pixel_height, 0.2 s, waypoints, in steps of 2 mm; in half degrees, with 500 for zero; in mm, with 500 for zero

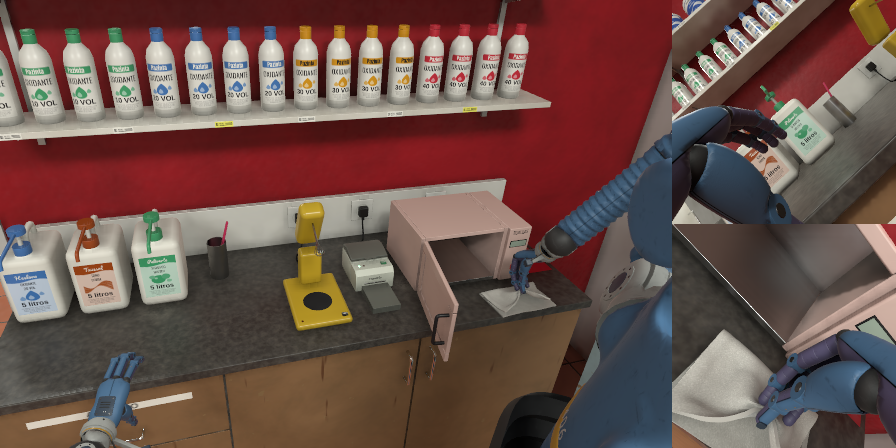R 600 901 1202, 2 100 -6, -31 7 95, 2, tips 15 28 144, 24 45 143, 6 47 143, -11 42 138. L -440 894 767, -5 65 76, 4 76 -65, 116, tips 15 27 139, 23 -111 142, 6 -111 142, -10 -112 137. Camera 1821, 1 50 87, 100 -3 0

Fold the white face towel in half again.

R522289456494499499498t501512500i498493497m500496498r500501500 L134390463
